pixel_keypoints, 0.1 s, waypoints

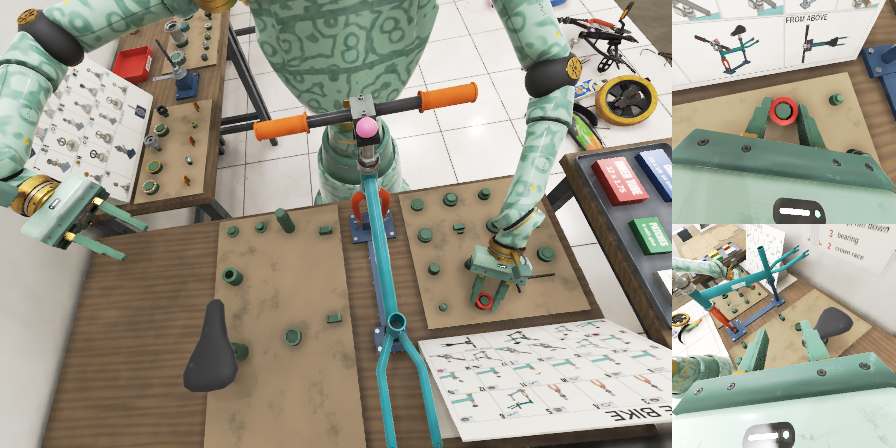R -343 26 509, 85 49 21, -40 85 -35, 45. L 346 176 715, -12 90 42, -94 -24 25, 36. Base. Camera 787, -13 -43 -90

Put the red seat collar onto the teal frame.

R218469499306497500281549499 L665544493637606492657615496 B500500500
